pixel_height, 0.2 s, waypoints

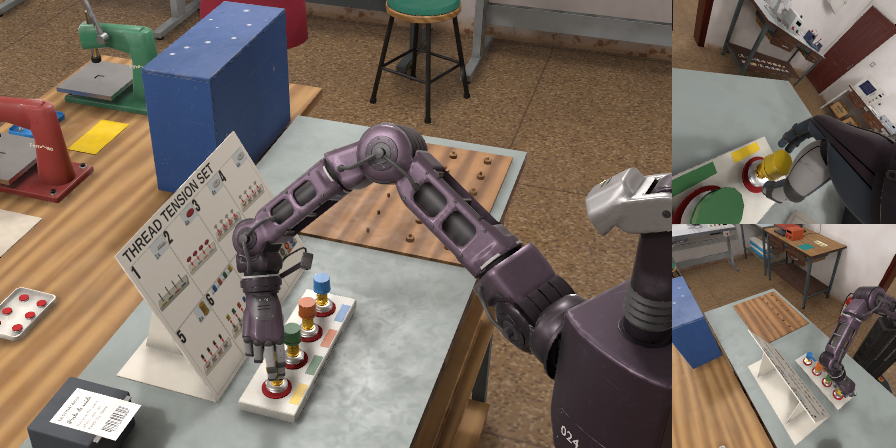R -115 1044 1136, 0 100 0, 11 0 -99, 46, tips 12 10 104, 20 69 106, 6 69 105, -8 34 55, -18 33 50. Base. Camera 1127, -1 57 82, 100 2 0

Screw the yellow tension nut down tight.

R274361082500456500484t500512500i500488499m500489500l501500501 B500500500
